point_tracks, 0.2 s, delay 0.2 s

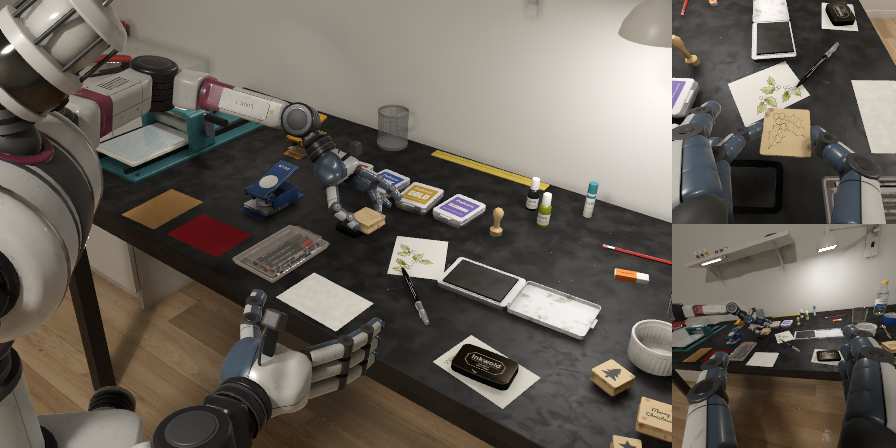R -28 114 816, 41 -41 81, 90 30 -30, 126, tips 0 -75 145, 23 74 147, 0 74 147, -23 74 147. L 61 -18 1420, 57 82 -5, -68 43 -59, 49, tips 0 37 145, 23 -78 145, 0 -30 147, -23 -81 144. Camera 795, 0 -85 -52
0: (259.6, 383.0, 0.718)
1: (256.2, 300.0, 0.838)
2: (368.7, 343.6, 0.794)
3: (0.000, -0.075, 0.145)
4: (0.023, 0.074, 0.147)
5: (0.000, 0.074, 0.147)
6: (-0.023, 0.074, 0.147)
10: (331.5, 165.3, 1.426)
11: (353.6, 221.3, 1.399)
12: (376.1, 206.8, 1.440)
13: (0.000, 0.037, 0.145)
14: (0.023, -0.078, 0.145)
15: (0.000, -0.030, 0.147)
16: (-0.023, -0.081, 0.144)

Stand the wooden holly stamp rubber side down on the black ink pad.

0: (259.8, 382.8, 0.718)
1: (256.4, 299.9, 0.838)
2: (368.8, 343.5, 0.794)
10: (325.4, 157.9, 1.493)
11: (349.8, 209.5, 1.474)
12: (366.0, 198.5, 1.507)
13: (0.000, 0.027, 0.143)
15: (0.000, -0.017, 0.143)
